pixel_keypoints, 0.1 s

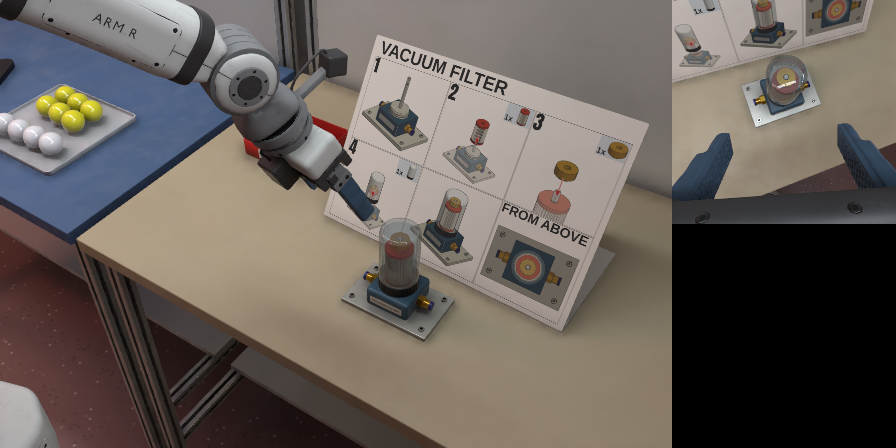R 1 -37 870, 44 50 74, 63 42 -66, 85. Base. Camera 799, -3 -74 -67

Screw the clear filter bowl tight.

done
